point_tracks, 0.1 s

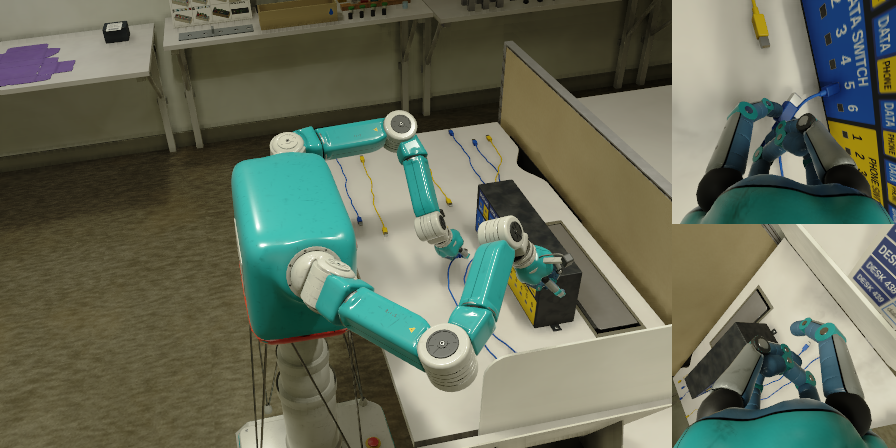R 470 132 1472, 68 52 52, -71 65 27, 0, tips 0 15 99, 19 0 123, 0 -15 76, -18 0 123. L 358 85 1993, 51 37 78, 53 -85 6, 0, tips 0 -16 97, 11 0 121, 0 15 74, -12 0 121. Base. Camera 2014, -7 -81 -58
0: (524.9, 257.1, 1.409)
1: (558.5, 281.6, 1.469)
2: (551.1, 287.5, 1.475)
3: (0.000, 0.015, 0.099)
4: (0.019, 0.000, 0.123)
5: (0.000, -0.015, 0.076)
6: (-0.018, 0.000, 0.123)
10: (442.8, 237.9, 1.899)
11: (460.5, 249.5, 1.994)
12: (456.9, 255.3, 1.992)
13: (0.000, -0.016, 0.097)
14: (0.011, 0.000, 0.121)
15: (0.000, 0.015, 0.074)
16: (-0.012, 0.000, 0.121)
base: (0.000, 0.000, 0.000)

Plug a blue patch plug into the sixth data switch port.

0: (524.8, 257.0, 1.409)
1: (558.5, 281.5, 1.469)
2: (551.1, 287.4, 1.475)
3: (0.000, 0.024, 0.085)
4: (0.018, 0.000, 0.123)
5: (0.000, -0.017, 0.080)
10: (442.5, 236.5, 1.904)
11: (464.7, 251.5, 1.985)
12: (460.1, 256.7, 1.986)
13: (0.000, -0.024, 0.085)
14: (-0.002, 0.000, 0.114)
15: (0.000, 0.017, 0.077)
16: (0.001, 0.000, 0.114)
